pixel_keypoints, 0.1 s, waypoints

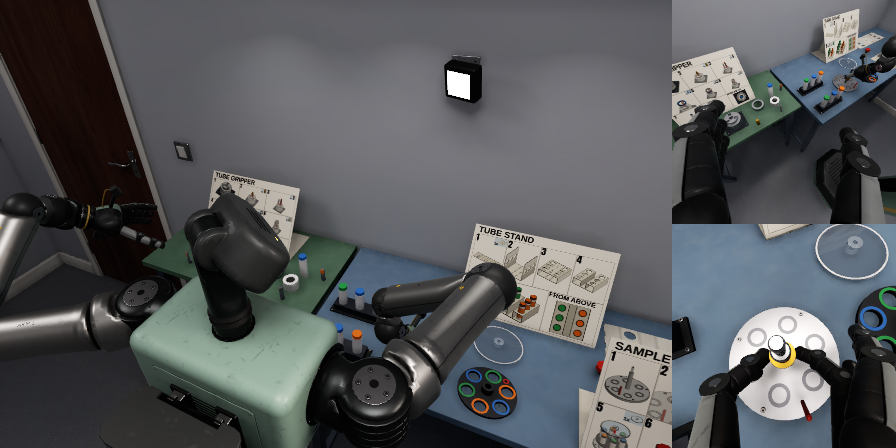R 247 360 1264, 48 40 79, 71 36 -61, 25, tips 0 -24 144, 23 78 145, 0 19 146, -23 78 145. L -488 11 1136, 75 18 64, 47 54 -70, 126, tips 0 76 145, 23 -74 147, 0 -74 147, -23 -74 147. Base. Camera 1092, -4 -82 -57

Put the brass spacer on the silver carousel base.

R564687513576685510585693517t500506498i500500500m500491498r500500500 L269493500323528500313484500 B500500500
